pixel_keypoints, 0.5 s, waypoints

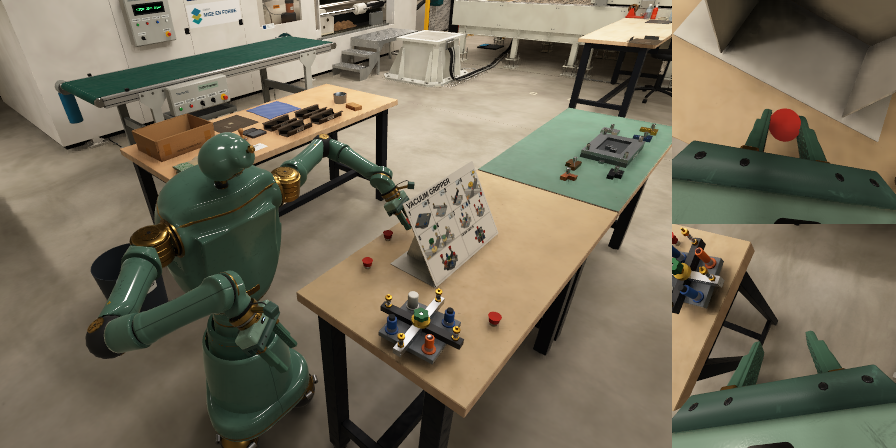R -111 293 949, 59 73 34, -21 54 -81, 60. L 281 0 1619, 54 82 19, -49 49 -72, 34. Base. Camera 953, -5 -84 -55

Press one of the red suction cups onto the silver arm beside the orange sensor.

R415641500 L550454443563501443570492438 B500500500
